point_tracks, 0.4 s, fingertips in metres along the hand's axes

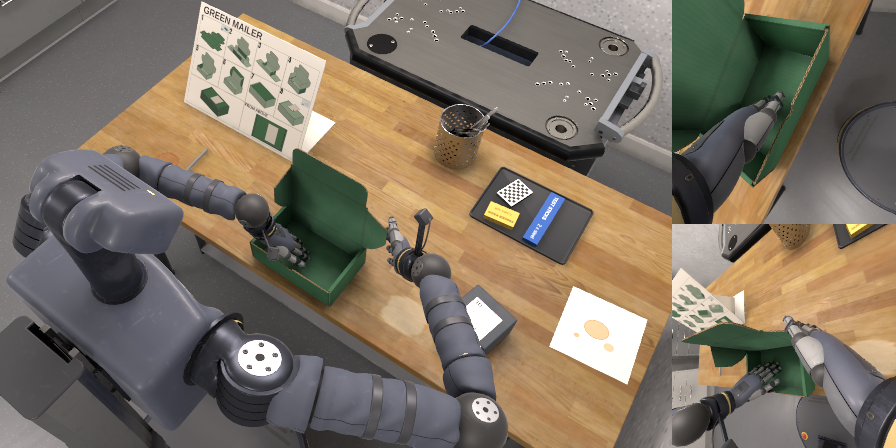R 56 38 1298, -88 -11 47, 48 -17 86, 29, tips 56 104 75, 26 142 99, 4 153 102, -18 145 97, -40 123 85. L -162 100 1463, -39 64 66, -82 8 -56, 30, tips 55 -104 74, 27 -144 97, 4 -154 102, -17 -145 97, -40 -123 85. Base. Camera 2063, 0 -55 -83
0: (413.3, 247.4, 1.242)
1: (355.9, 242.8, 1.277)
2: (365.9, 238.3, 1.319)
3 thumb: (0.056, 0.104, 0.075)
4 index: (0.026, 0.142, 0.099)
5 middle: (0.004, 0.153, 0.102)
6 ring: (-0.018, 0.145, 0.097)
7 little: (-0.040, 0.123, 0.085)
10: (284.8, 232.8, 1.384)
11: (259.1, 265.4, 1.449)
12: (277.3, 263.0, 1.477)
13 thumb: (0.055, -0.104, 0.074)
14 index: (0.027, -0.144, 0.097)
15 middle: (0.004, -0.154, 0.102)
16 ring: (-0.017, -0.145, 0.097)
17 little: (-0.040, -0.123, 0.085)
base: (0.000, 0.000, 0.000)

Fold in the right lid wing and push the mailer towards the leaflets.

0: (387.9, 259.1, 1.223)
1: (331.3, 250.9, 1.262)
2: (343.0, 246.9, 1.303)
4 index: (0.026, 0.144, 0.096)
5 middle: (0.004, 0.152, 0.103)
10: (286.1, 233.6, 1.392)
11: (259.1, 266.0, 1.453)
12: (276.1, 264.2, 1.481)
13 thumb: (0.055, -0.104, 0.075)
14 index: (0.027, -0.143, 0.096)
15 middle: (0.005, -0.152, 0.104)
16 ring: (-0.017, -0.145, 0.098)
17 little: (-0.040, -0.123, 0.086)
